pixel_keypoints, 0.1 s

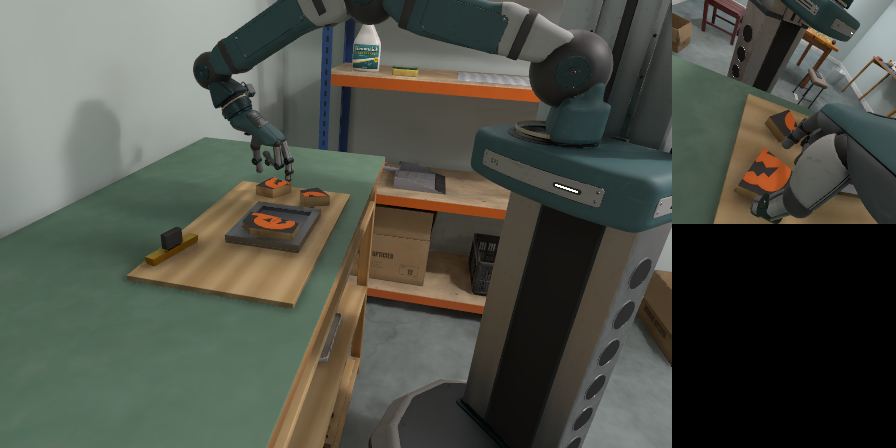R -137 -115 979, 6 82 56, 82 28 -49, 45, tips 15 6 124, 15 88 125, 6 43 74. Base. Camera 378, 5 -90 -42

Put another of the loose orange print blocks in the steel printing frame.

R429343500427417497447425501t500500500i500501500m500500500 B500500500
